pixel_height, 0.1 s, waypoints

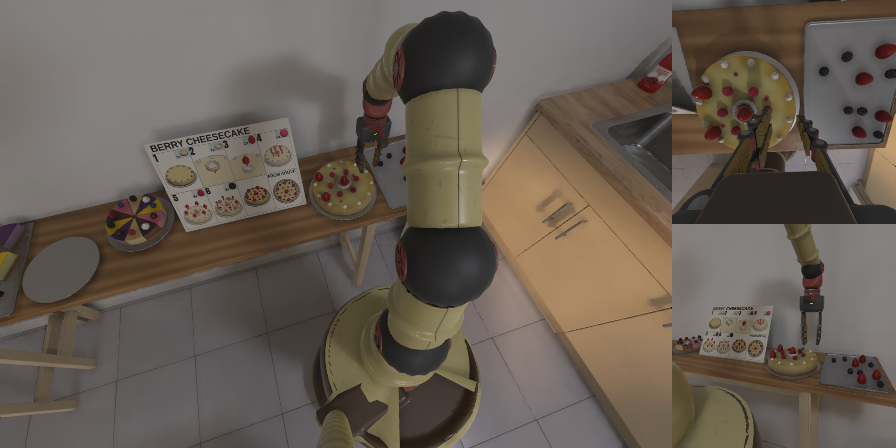R 108 734 651, -1 100 -1, 96 1 29, 41. Base. Camera 865, 0 87 49, 100 0 0

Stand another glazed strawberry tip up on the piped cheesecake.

R384156106501500499500 B500499500
